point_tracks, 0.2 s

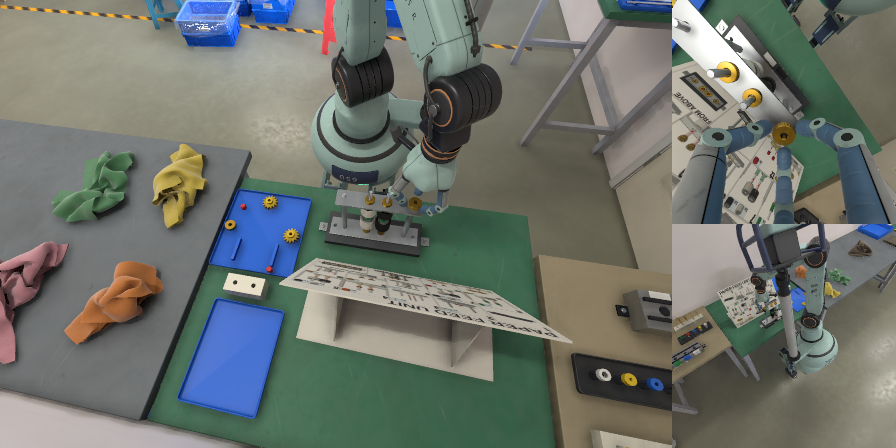R 165 -50 637, -1 47 88, 99 -13 8, 33, tips 0 -25 146, 21 12 146, -21 12 147. Base. Camera 1484, -3 -48 -88
0: (432.0, 161.3, 0.531)
1: (402.8, 200.5, 0.635)
2: (427.6, 197.3, 0.639)
3: (0.000, -0.025, 0.146)
4: (0.021, 0.012, 0.146)
5: (-0.021, 0.012, 0.147)
base: (0.000, 0.000, 0.000)

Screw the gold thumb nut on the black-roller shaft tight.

0: (432.1, 161.3, 0.532)
1: (405.9, 205.9, 0.630)
2: (424.1, 192.7, 0.646)
4: (0.021, 0.011, 0.146)
5: (-0.020, 0.012, 0.147)
